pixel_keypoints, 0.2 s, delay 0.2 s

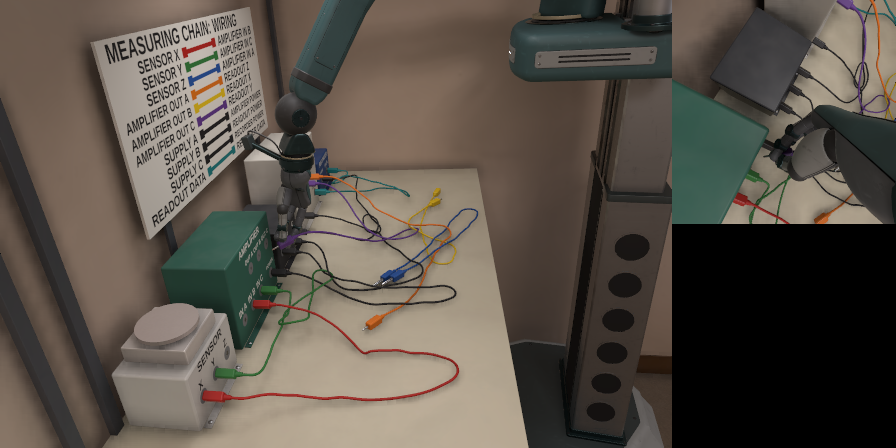R -105 25 985, -27 95 -18, 32 26 91, 0, tips 11 45 121, 23 44 121, 11 71 129. Base. Camera 567, -9 -89 -44

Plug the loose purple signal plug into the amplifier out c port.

R499417502479498491486506511t503484503i502514503m499507497 B500500500
